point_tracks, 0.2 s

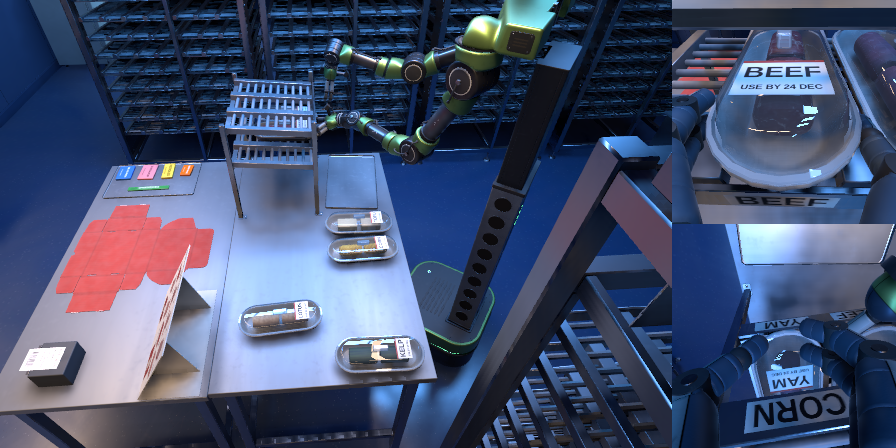R -40 -594 1913, -12 78 61, 7 62 -78, 25, tips 0 -22 145, 12 21 146, -12 20 146. L -128 -432 1855, -96 26 11, -8 -62 78, 113, tips 0 65 146, 12 -64 148, -12 -65 147. Base. Camera 1289, 0 -72 -69
0: (329.3, 69.3, 1.839)
1: (326.1, 93.6, 1.930)
2: (326.7, 97.2, 1.895)
3: (0.000, -0.022, 0.145)
4: (0.012, 0.021, 0.146)
5: (-0.012, 0.020, 0.146)
10: (332.0, 119.7, 1.842)
11: (306.3, 121.2, 1.907)
12: (306.9, 134.0, 1.803)
13: (0.000, 0.065, 0.146)
14: (0.012, -0.064, 0.148)
15: (-0.012, -0.065, 0.147)
base: (0.000, 0.000, 0.000)

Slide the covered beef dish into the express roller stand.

0: (329.3, 69.3, 1.839)
1: (326.1, 93.5, 1.930)
2: (326.7, 97.2, 1.895)
4: (0.012, 0.021, 0.147)
10: (332.5, 121.5, 1.848)
11: (306.7, 122.7, 1.910)
12: (307.3, 135.2, 1.810)
13: (0.000, 0.063, 0.147)
14: (0.012, -0.063, 0.148)
15: (-0.012, -0.062, 0.147)
